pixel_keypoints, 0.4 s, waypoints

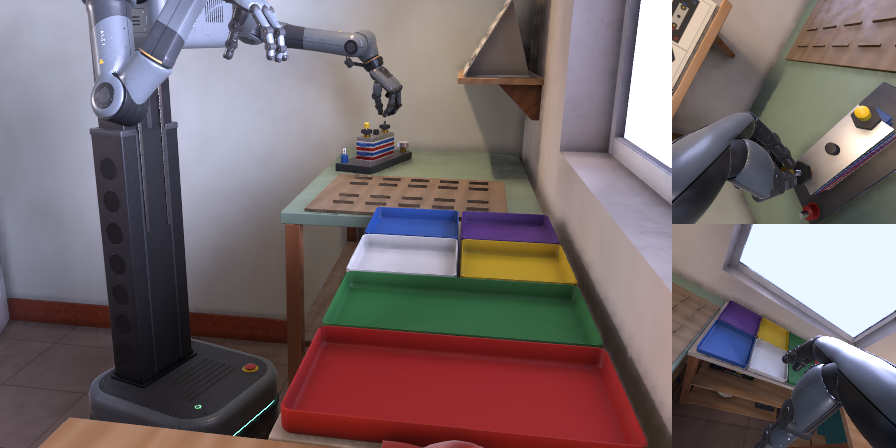R -153 -320 1236, 0 96 28, 88 13 -46, 96, tips 17 -13 122, 29 106 123, 6 107 125, -18 107 121. L 152 -352 2066, -6 85 52, -86 -31 40, 4, tips 16 -35 124, 24 -53 124, 6 -58 125, -14 -43 57. Base. Camera 1198, 0 -96 -28

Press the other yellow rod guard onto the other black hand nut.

R416146500 L551275507545331499549332502t504476491i499513494m500511494r500500501 B500500500
